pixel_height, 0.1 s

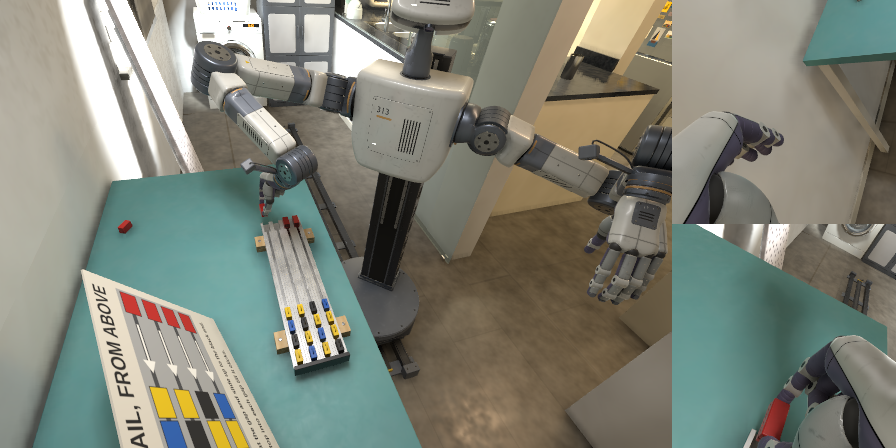R -159 576 719, -25 96 -8, -35 -1 94, 17, tips 15 24 124, 15 67 125, 6 45 62, -10 43 56, -22 42 51. L 493 423 398, 0 100 0, 43 0 90, 96, tips 15 12 123, 21 -106 124, 4 -106 125, -13 -107 122, -28 -104 102. Base. Camera 663, 4 66 75, 100 -7 0

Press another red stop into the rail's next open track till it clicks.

R273212068500505499485t501521495i503481494m500500500r500500500l500500500 L593267240500500500500 B500500500
